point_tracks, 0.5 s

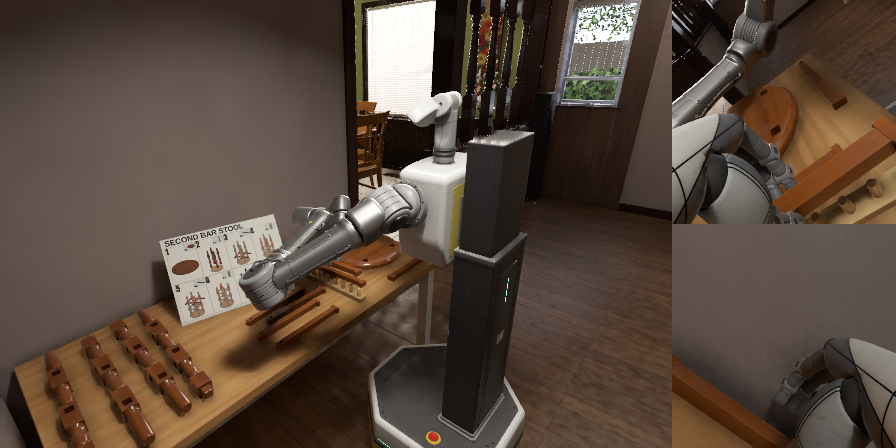R -102 26 1888, -20 79 58, -69 -53 48, 46, tips 14 20 134, 25 82 135, 6 82 135, -11 83 131. L -10 139 1448, 4 92 39, -66 32 -68, 14, tips 16 -33 134, 25 -63 135, 7 -63 135, -11 -63 131. Base. Camera 1411, -4 -92 -39
0: (318.1, 208.3, 1.818)
1: (318.5, 232.0, 1.872)
2: (309.4, 224.7, 1.904)
3: (0.014, 0.020, 0.134)
4: (0.025, 0.082, 0.135)
5: (0.006, 0.082, 0.135)
6: (-0.011, 0.083, 0.131)
10: (331.1, 230.9, 1.401)
11: (329.3, 262.1, 1.437)
12: (335.4, 258.6, 1.460)
13: (0.016, -0.033, 0.134)
14: (0.025, -0.063, 0.135)
15: (0.007, -0.063, 0.135)
16: (-0.011, -0.063, 0.131)
base: (0.000, 0.000, 0.000)

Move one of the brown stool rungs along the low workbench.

0: (315.7, 209.8, 1.818)
1: (316.0, 233.4, 1.873)
2: (306.9, 225.9, 1.904)
5: (0.006, 0.082, 0.136)
10: (330.4, 232.0, 1.393)
11: (330.2, 262.6, 1.433)
12: (334.0, 260.6, 1.446)
13: (0.019, -0.062, 0.123)
14: (0.023, -0.047, 0.129)
15: (0.006, -0.054, 0.132)
16: (-0.011, -0.058, 0.129)
